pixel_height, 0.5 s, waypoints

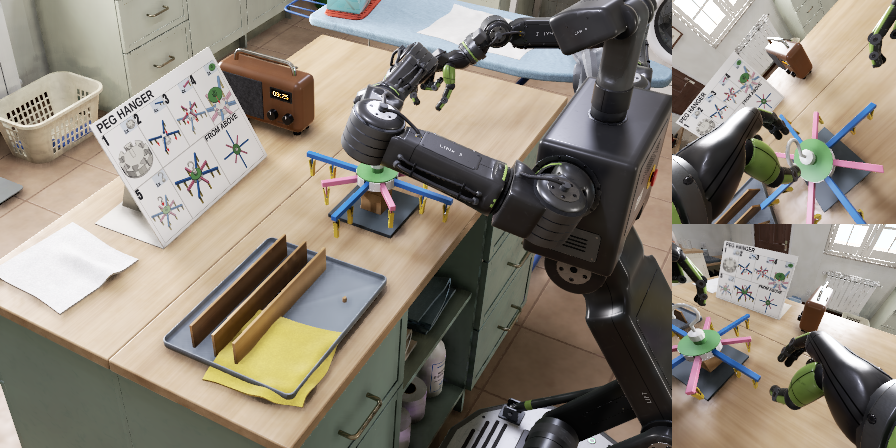R 217 991 1801, -25 86 -44, -93 -9 36, 38, tips 15 20 124, 24 73 125, 7 74 125, -9 40 66, -21 39 60. L 91 948 1604, 0 100 0, 72 0 -69, 53, tips 15 -13 125, 24 -80 125, 7 -80 125, -10 -40 65, -21 -39 60. Base. Camera 1162, 0 60 80, 100 0 0

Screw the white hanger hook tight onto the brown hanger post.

R427101171500500500501t500500500i500500500m500500500r500500500l500500499 L377128214500398501499t500500500i500500500m500500500r500500500l500500499 B500500500
